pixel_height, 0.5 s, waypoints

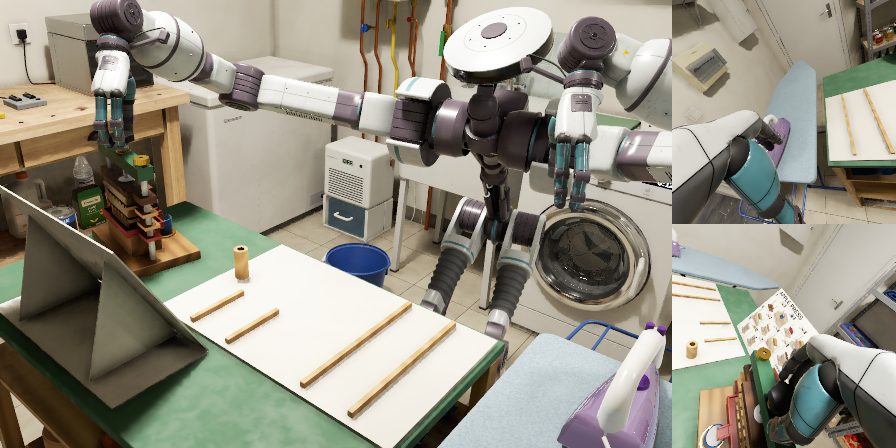R -448 400 1229, -1 100 1, -3 1 -100, 61, tips 21 17 153, 33 98 155, 9 99 154. L 412 398 997, 0 100 0, 18 0 98, 119, tips 21 14 152, 30 -130 154, 6 -130 154. Camera 684, 1 44 90, 100 -3 0

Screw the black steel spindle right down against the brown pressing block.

R120132285499453499488t500507499i501495500m499495500 L558183286
